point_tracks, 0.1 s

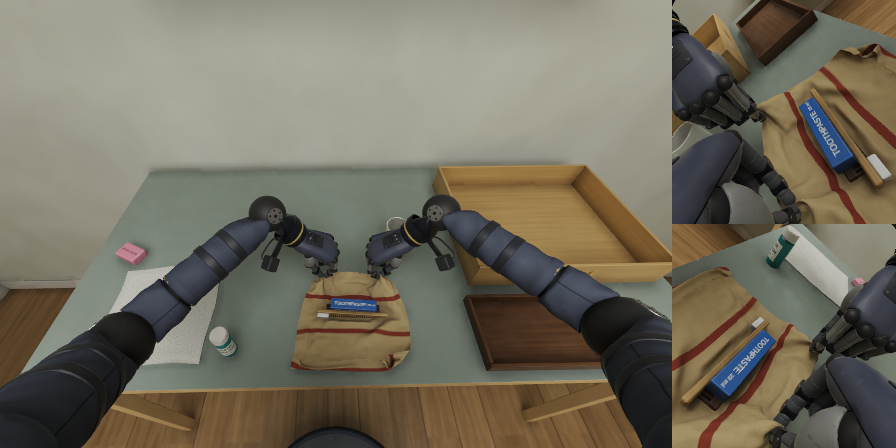R 108 124 705, 0 66 75, -100 6 -5, 0, tips 15 43 123, 16 54 124, 7 45 63, -10 43 56, -22 42 51. L -32 122 708, 0 66 75, -100 -2 2, 0, tips 16 -41 123, 16 -55 124, 7 -45 63, -10 -43 56, -22 -42 51. Base. Head 0 49. Camera 674, 0 -66 -75
0: (385.4, 244.0, 0.615)
1: (383.3, 273.5, 0.705)
2: (375.2, 274.1, 0.704)
3: (0.015, 0.043, 0.123)
4: (0.016, 0.054, 0.124)
5: (0.007, 0.045, 0.063)
6: (-0.010, 0.043, 0.056)
7: (-0.022, 0.042, 0.051)
10: (320.0, 243.0, 0.618)
11: (317.8, 272.6, 0.708)
12: (325.9, 272.8, 0.708)
13: (0.016, -0.041, 0.123)
14: (0.016, -0.055, 0.124)
15: (0.007, -0.045, 0.063)
16: (-0.010, -0.043, 0.056)
17: (-0.022, -0.042, 0.051)
base: (0.000, 0.000, 0.000)
head: (-0.001, 0.850)

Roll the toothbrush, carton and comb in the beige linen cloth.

0: (387.0, 245.7, 0.603)
1: (384.6, 275.6, 0.693)
2: (376.4, 276.2, 0.692)
3: (0.017, 0.057, 0.116)
4: (0.019, 0.039, 0.117)
6: (-0.010, 0.044, 0.056)
7: (-0.021, 0.041, 0.052)
10: (319.5, 244.2, 0.605)
11: (317.4, 274.2, 0.695)
12: (325.7, 274.4, 0.695)
13: (0.018, -0.058, 0.116)
14: (0.019, -0.039, 0.117)
16: (-0.010, -0.042, 0.056)
17: (-0.021, -0.041, 0.052)
